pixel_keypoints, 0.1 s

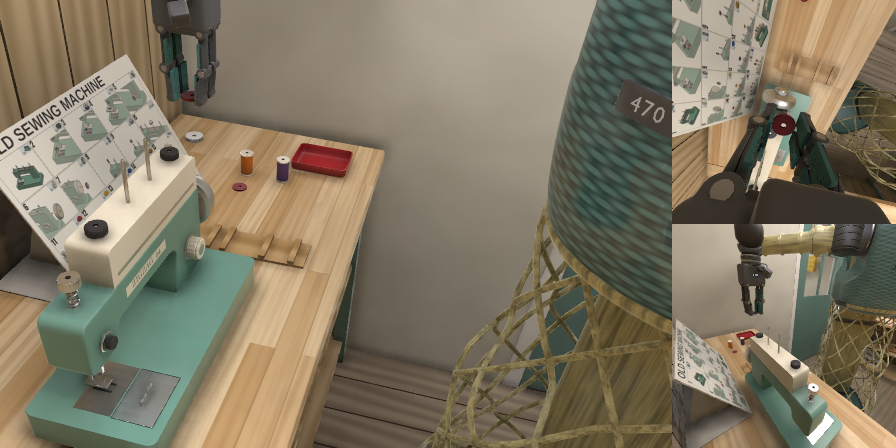R -213 -203 867, -9 81 57, 97 19 -12, 29. Base. Camera 694, 9 -81 -58

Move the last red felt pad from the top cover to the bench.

R369166551358282547385289548 B500500500
